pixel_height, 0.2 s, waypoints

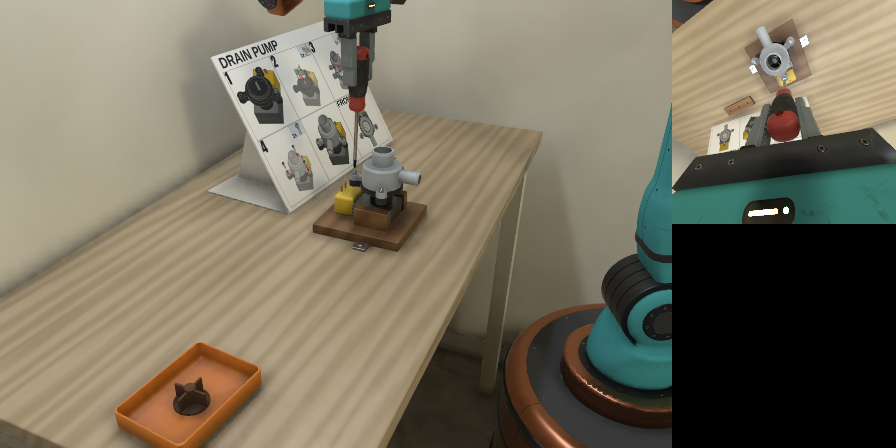R 33 267 986, 0 100 1, -61 1 -79, 32. Camera 526, 0 48 88, 100 0 0

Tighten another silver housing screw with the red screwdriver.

R357073260499425500490
